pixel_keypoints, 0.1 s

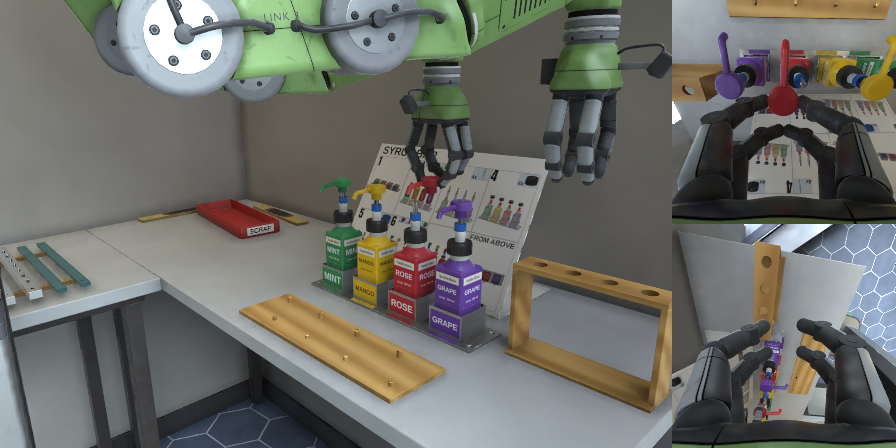R 303 -69 669, 3 96 27, -64 22 -74, 29, tips 18 -22 147, 18 22 147, -18 23 147, -18 -22 147. L 172 -80 899, 2 96 26, -64 -19 75, 27, tips 18 20 147, 18 -23 146, -18 -6 142, -18 6 142. Base. Camera 1220, -3 -96 -27

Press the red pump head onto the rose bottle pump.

R748268500746413503733421498t500500500i500500500m500499500r500500500 L602324501593430495607434508t500487495i499520493m500503498r500497498 B500500500
